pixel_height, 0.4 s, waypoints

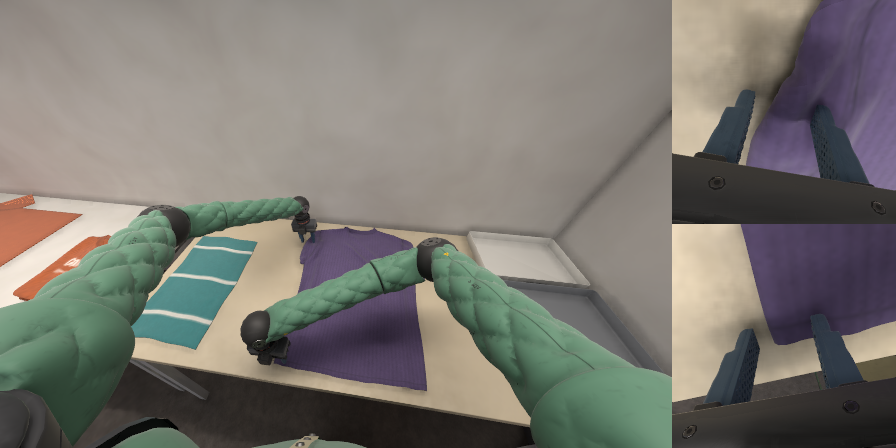R -190 799 258, 6 100 -1, 99 -6 -13, 43. L -137 796 788, 11 99 -2, 98 -11 -14, 46. Base. Camera 823, 0 66 75, 100 0 0

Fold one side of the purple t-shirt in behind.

R276358012501500500499 L307241013502500501499 B500500500
